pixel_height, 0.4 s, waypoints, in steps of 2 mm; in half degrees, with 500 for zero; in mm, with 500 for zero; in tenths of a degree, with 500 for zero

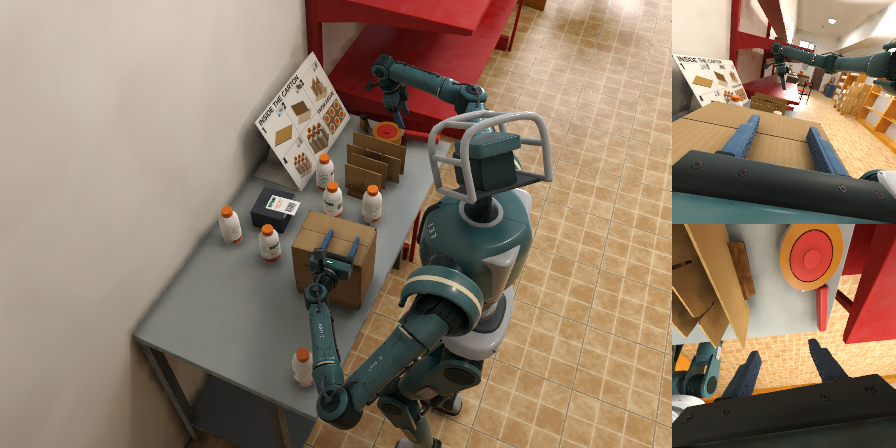R 212 1375 1571, 36 93 -10, 26 0 96, 66. L 5 1327 1021, 34 2 94, 94 0 -34, 66. Base. Camera 2432, -1 78 63, 100 1 0

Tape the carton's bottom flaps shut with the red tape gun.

R402117528500499500500 L342248549500500500501 B508474499
